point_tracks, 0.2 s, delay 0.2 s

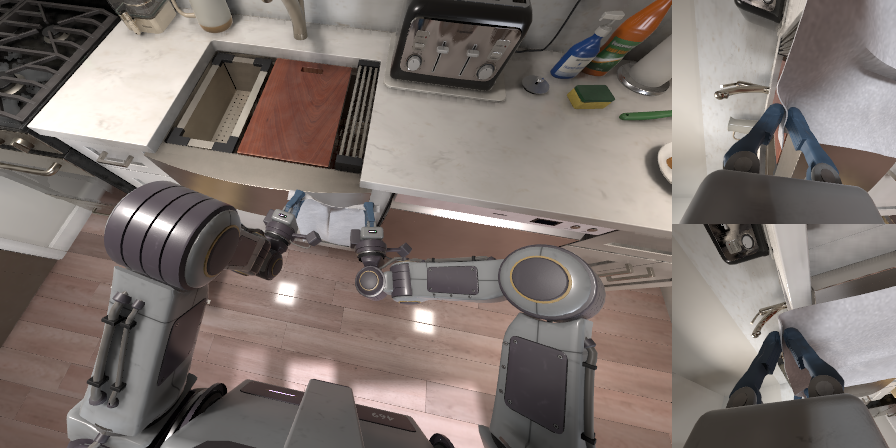R 79 -36 542, 2 -90 44, 0 44 90, 1. L -90 -66 553, 35 -84 42, -3 43 90, 2. Base. Camera 1426, 0 -36 -93
0: (370.3, 255.7, 0.489)
1: (368.2, 205.7, 0.532)
2: (367.1, 210.1, 0.552)
10: (276.1, 238.2, 0.503)
11: (299.1, 198.5, 0.563)
12: (298.1, 193.7, 0.543)
base: (0.000, 0.000, 0.000)

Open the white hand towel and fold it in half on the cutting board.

0: (373.7, 250.5, 0.446)
1: (371.1, 196.8, 0.490)
2: (369.8, 201.6, 0.508)
10: (270.7, 231.6, 0.461)
11: (296.3, 189.8, 0.522)
12: (294.9, 183.4, 0.499)
